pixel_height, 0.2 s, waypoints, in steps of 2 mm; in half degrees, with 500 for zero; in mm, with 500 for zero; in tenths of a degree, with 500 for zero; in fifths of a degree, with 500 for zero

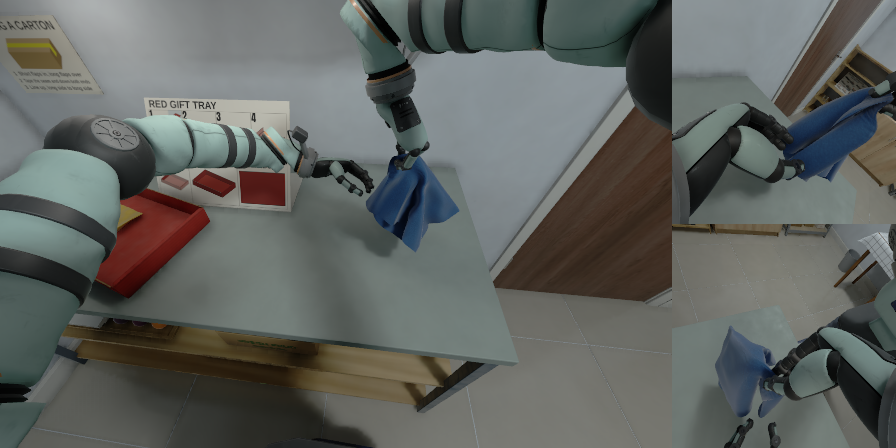R 110 248 380, 6 91 42, 39 36 -85, 0, tips 16 27 105, 17 41 105, 2 38 105. L 49 343 422, 66 31 -68, -64 -23 -73, 23, tips 13 -22 105, 18 -57 105, 4 -58 105. Base. Head 8 36. Camera 1314, -2 73 68, 100 3 0

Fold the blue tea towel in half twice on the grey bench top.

R403159533500500501500t498523491i499486493m502495496 L367192484500500500501t500501500i500500499m500500500 B500500500 E498500
